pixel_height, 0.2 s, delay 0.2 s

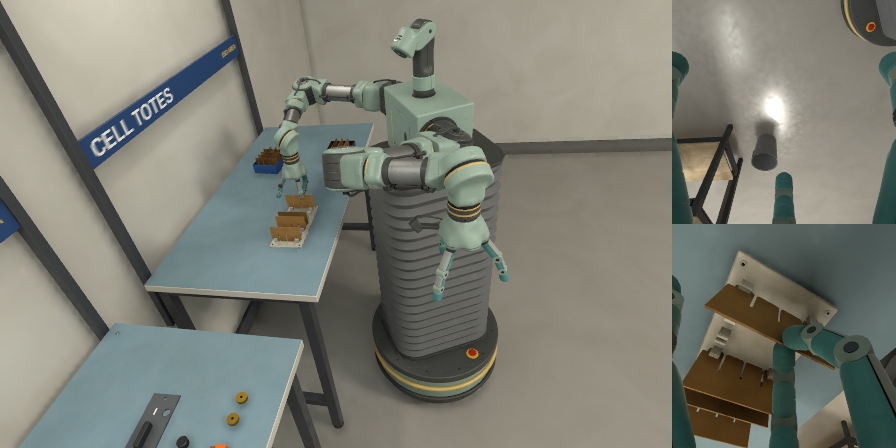R -261 856 1364, 0 100 0, 98 0 -20, 52, tips 0 -87 145, 7 4 145, -6 4 144. L 170 632 639, 0 100 0, -24 0 97, 142, tips 0 82 147, 71 -41 147, -71 -41 147. Base. Camera 934, -8 59 80, 99 14 0

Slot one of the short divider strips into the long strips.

R298172154500500500499t500500500i488499494m513499494 L460271302 B500500500
